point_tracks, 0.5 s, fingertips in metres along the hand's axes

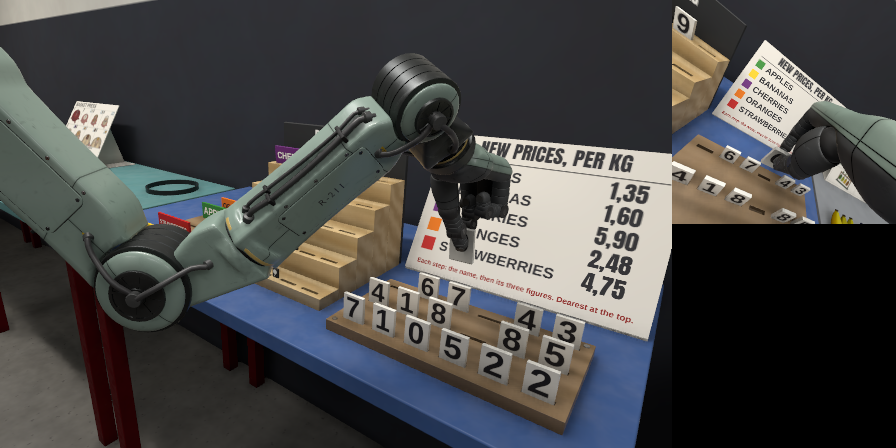R 185 16 631, 16 87 47, 68 -44 58, 0, tips 19 46 149, 22 67 151, 8 53 82, -13 49 72. Base. Camera 369, 2 -95 -31
0: (461.7, 155.4, 0.574)
1: (459.9, 237.1, 0.625)
2: (467.0, 230.7, 0.637)
3 thumb: (0.019, 0.046, 0.149)
4 index: (0.022, 0.067, 0.151)
5 middle: (0.008, 0.053, 0.082)
6 ring: (-0.013, 0.049, 0.072)
base: (0.000, 0.000, 0.000)

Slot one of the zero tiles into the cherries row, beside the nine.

0: (421.8, 105.3, 0.650)
1: (422.7, 181.8, 0.701)
2: (429.7, 177.2, 0.712)
3 thumb: (0.020, 0.053, 0.148)
4 index: (0.023, 0.062, 0.149)
